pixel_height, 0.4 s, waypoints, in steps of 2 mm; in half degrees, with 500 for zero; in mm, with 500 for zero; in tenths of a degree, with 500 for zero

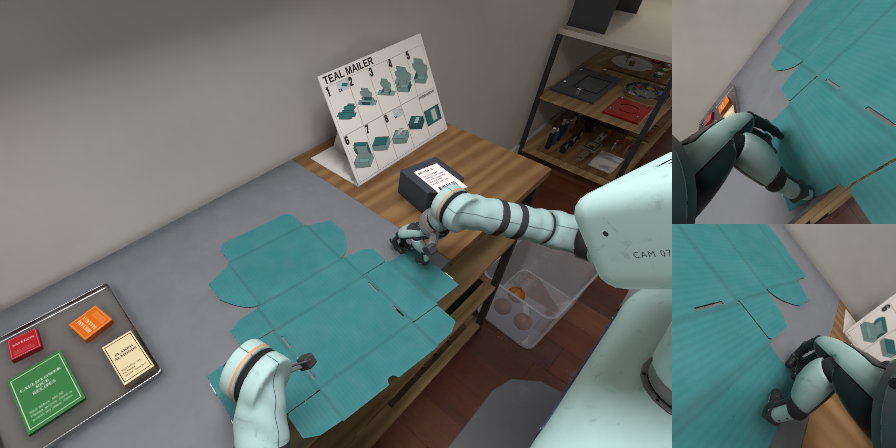R 166 723 654, 10 99 -10, -69 14 71, 22, tips 13 16 90, 14 63 91, 5 36 63. L -145 699 326, 9 99 -9, 69 -13 -71, 49, tips 13 4 104, 13 -80 104, 5 -37 63. Base. Camera 1575, 0 68 73, 100 0 0

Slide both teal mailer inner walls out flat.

R409258426500500500501t500500500i500500500m500500499 L242385441500500500476t501481486i500512487m500500501 B500500500
